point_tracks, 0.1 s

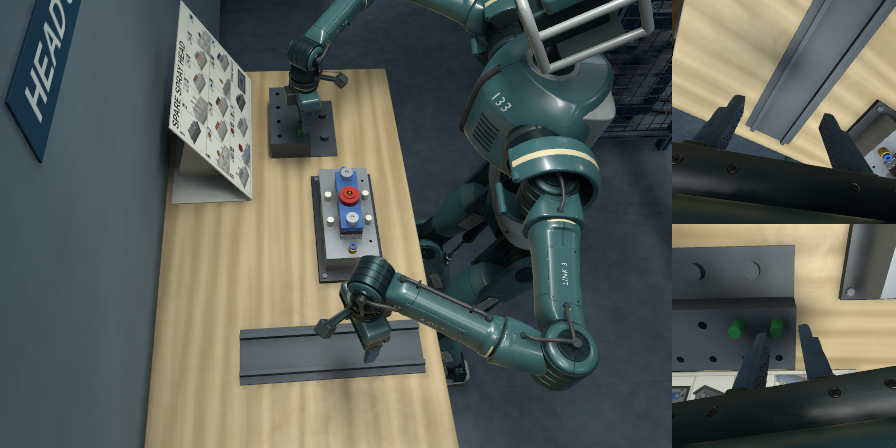R -77 -249 1449, -5 56 83, 29 80 -52, 31. L 43 202 1083, -5 56 83, -38 -78 50, 80. Base. Camera 1179, 5 -56 -83
0: (303.5, 83.8, 1.350)
1: (300.6, 113.5, 1.463)
2: (306.1, 128.5, 1.436)
10: (365.0, 304.8, 0.983)
11: (348.1, 310.8, 1.108)
12: (370.0, 358.7, 1.057)
base: (0.000, 0.000, 0.000)

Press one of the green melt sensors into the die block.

0: (300.6, 83.9, 1.361)
1: (297.4, 113.4, 1.473)
2: (303.8, 128.1, 1.447)
10: (364.8, 304.8, 0.983)
11: (348.0, 310.8, 1.108)
12: (369.9, 358.7, 1.057)
